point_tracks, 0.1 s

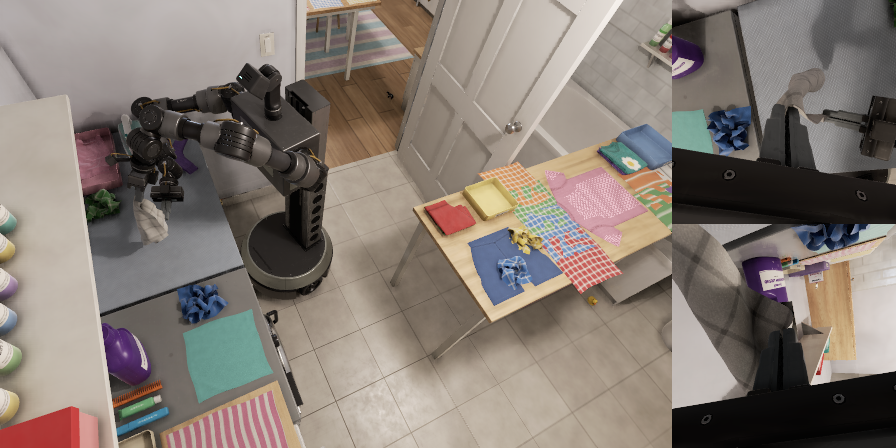R -646 -28 1437, 7 92 -38, 99 -1 15, 2. L -637 -88 1234, -38 70 60, -5 -67 74, 2. Base. Camera 2238, 9 -56 -83
0: (167.3, 187.5, 1.483)
1: (161.1, 215.7, 1.435)
2: (167.2, 215.6, 1.438)
10: (141.4, 166.7, 1.161)
11: (139.7, 193.9, 1.242)
12: (137.5, 198.0, 1.226)
base: (0.000, 0.000, 0.000)

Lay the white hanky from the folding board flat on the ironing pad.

0: (164.2, 184.6, 1.471)
1: (157.9, 213.7, 1.431)
2: (164.3, 213.7, 1.434)
10: (140.0, 168.8, 1.162)
11: (138.1, 195.6, 1.242)
12: (135.2, 199.8, 1.225)
base: (0.000, 0.000, -0.001)
